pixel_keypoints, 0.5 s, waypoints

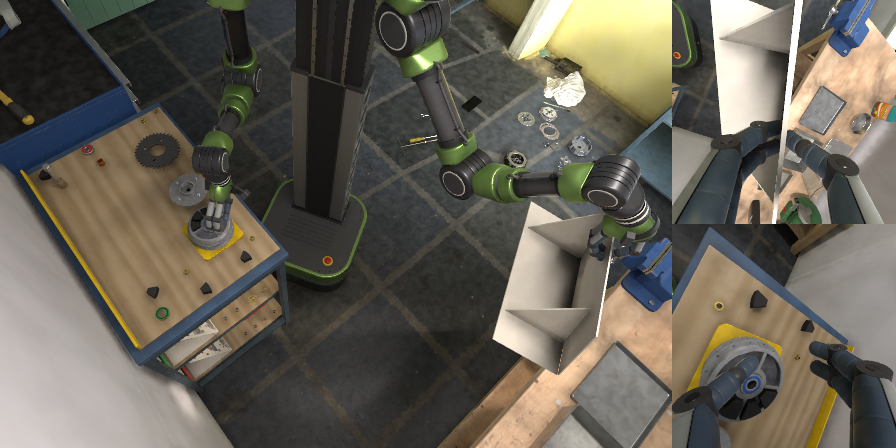R -338 -3 1285, -14 85 50, -18 47 -86, 55, tips 0 -37 145, 12 35 147, -12 36 146. L 584 62 948, 14 52 84, 90 28 -32, 0, tips 0 6 145, 12 -7 146, -12 -8 146. Base. Camera 2176, 7 -44 -89

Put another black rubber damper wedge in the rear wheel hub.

R385451490387496490393513503t500500500i500500500m500500500 L791497499773542499762538499t500478488i500521488m500520489 B500501500
